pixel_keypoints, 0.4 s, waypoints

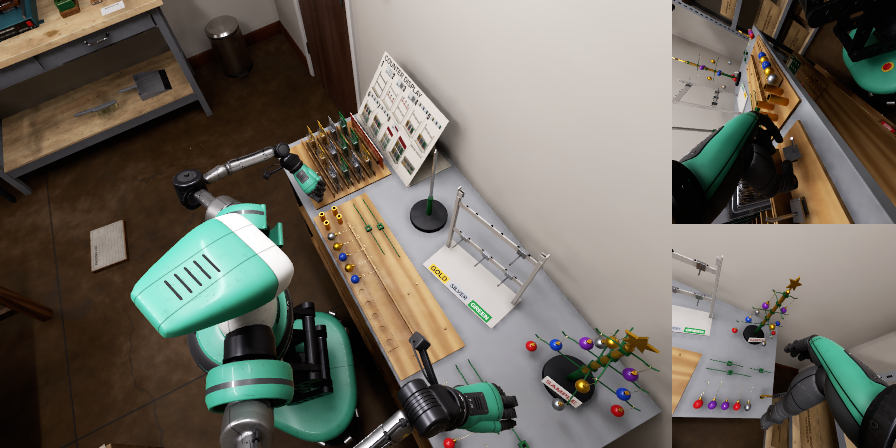R 254 335 779, 13 50 86, 98 -17 -5, 96, tips 15 -12 123, 21 106 124, 4 106 125, -13 107 122, -28 104 102. L -64 -115 1561, 49 28 82, -43 -74 51, 17, tips 17 -25 107, 17 -70 108, 7 -43 74, -10 -40 66, -21 -39 60. Base. Camera 1301, -13 -50 -86

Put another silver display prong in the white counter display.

R644751500 L466438506482451504485458508t500500500i500500500m500500500r500500499l500500500
